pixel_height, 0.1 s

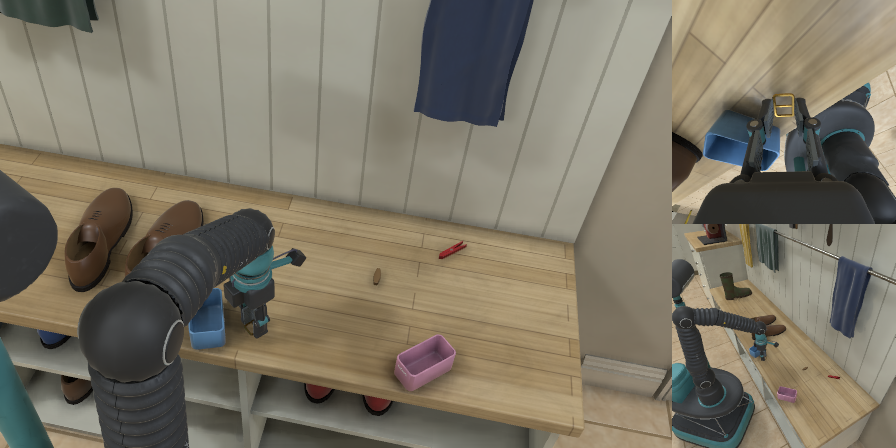R -95 1036 772, 0 100 0, 62 0 -78, 27. Camera 1072, 4 71 70, 100 -5 0

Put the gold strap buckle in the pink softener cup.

R256316054500492500491
